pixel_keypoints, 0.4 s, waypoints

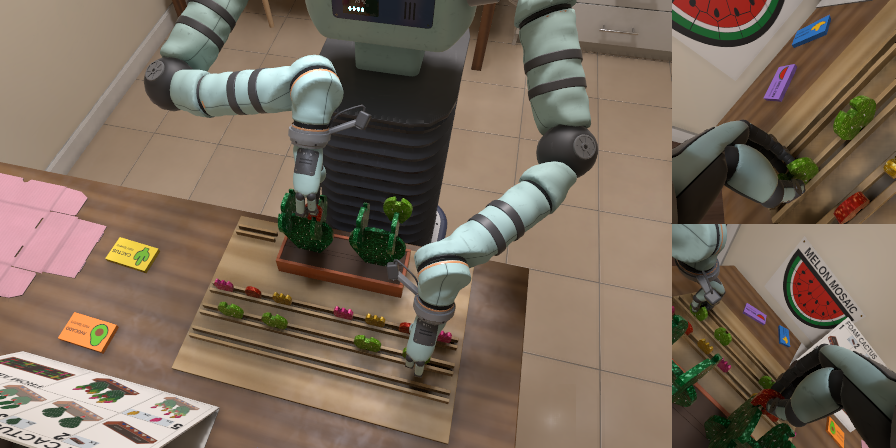R -38 -31 862, 4 53 85, -26 83 -50, 4, tips 12 30 104, 17 47 105, 3 48 106. L 141 226 893, 9 43 90, 25 -88 40, 17, tips 13 -24 104, 18 -53 105, 3 -54 105. Base. Camera 934, -6 -56 -83

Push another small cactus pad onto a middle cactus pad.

R470417512478473510475486514t500503499i500498499m500499500 L582667504580681501578701506t500494500i500506500m500505500 B500500500
